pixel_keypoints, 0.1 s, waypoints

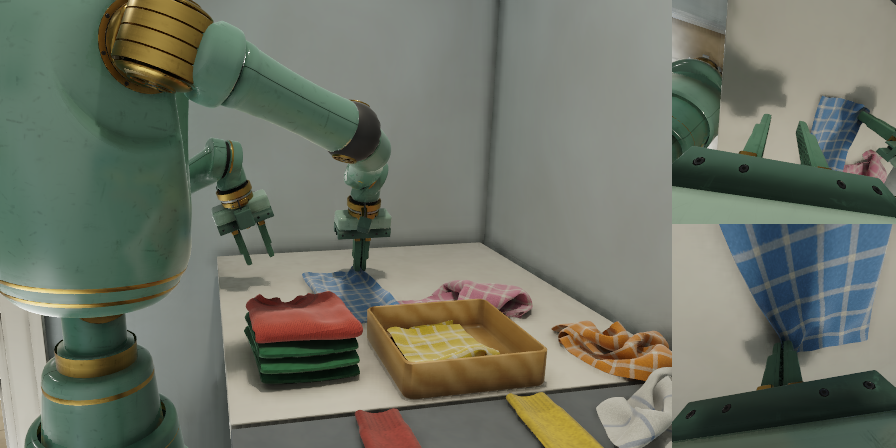R 51 86 1303, -4 91 42, -98 5 -20, 2. L -156 61 1233, 28 88 39, 93 -35 12, 36. Base. Camera 1222, 1 -97 -24

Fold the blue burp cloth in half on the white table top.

R517464492519541492507542491 L402465500 B500500500
